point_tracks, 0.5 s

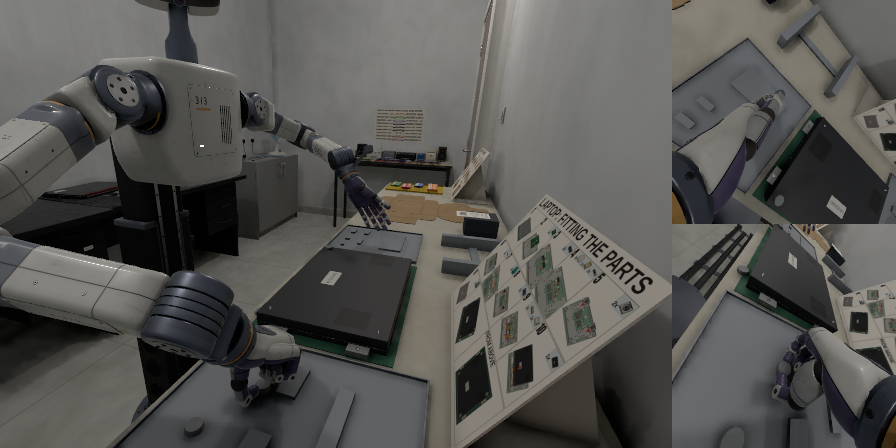R -107 248 488, -1 95 32, 55 -26 79, 8, tips 17 30 107, 18 63 108, 6 43 65, -9 41 58, -21 40 52. L 98 -30 1003, 0 74 -67, -68 -49 -54, 30, tips 56 -104 74, 27 -143 97, 4 -154 102, -18 -145 97, -40 -123 85. Base. Camera 380, 3 -95 -30
0: (258.5, 320.3, 0.450)
1: (256.4, 395.1, 0.477)
2: (270.1, 382.5, 0.499)
3: (0.017, 0.030, 0.107)
4: (0.018, 0.063, 0.108)
5: (0.006, 0.043, 0.065)
6: (-0.009, 0.041, 0.058)
7: (-0.021, 0.040, 0.052)
10: (364.6, 187.5, 1.084)
11: (361.7, 209.3, 0.990)
12: (371.9, 217.5, 1.017)
13: (0.056, -0.104, 0.074)
14: (0.027, -0.143, 0.097)
15: (0.004, -0.154, 0.102)
16: (-0.018, -0.145, 0.097)
17: (-0.040, -0.123, 0.085)
base: (0.000, 0.000, 0.000)

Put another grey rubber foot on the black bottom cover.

0: (273.3, 277.2, 0.459)
1: (272.4, 351.3, 0.489)
2: (281.7, 344.1, 0.505)
3: (0.017, 0.033, 0.105)
4: (0.019, 0.056, 0.106)
5: (0.006, 0.045, 0.063)
6: (-0.010, 0.044, 0.055)
7: (-0.021, 0.042, 0.051)
10: (364.6, 187.4, 1.084)
11: (361.7, 209.2, 0.990)
12: (371.9, 217.4, 1.017)
13: (0.057, -0.104, 0.074)
15: (0.004, -0.153, 0.103)
16: (-0.018, -0.145, 0.098)
17: (-0.040, -0.122, 0.085)
